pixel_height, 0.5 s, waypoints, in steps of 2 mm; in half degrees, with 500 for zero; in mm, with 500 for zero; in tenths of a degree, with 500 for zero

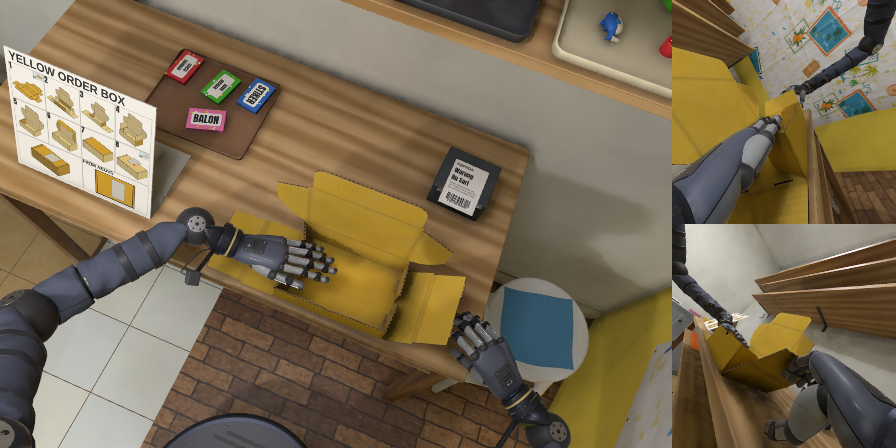R 295 962 188, -47 61 64, -37 -79 49, 62, tips 15 9 125, 21 85 125, 4 85 125, -13 86 122, -28 88 109. L -18 1005 303, 48 82 -30, -85 52 6, 28, tips 50 -105 75, 27 -144 97, 4 -153 102, -18 -145 97, -37 -125 83. Base. Camera 1812, 7 91 40, 100 -8 0

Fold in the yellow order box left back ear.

R451338424500500500501t500501500i500500500m500500500r500500500 L288286396494499503502t502502501i500500500m500500500r500500500l493508508
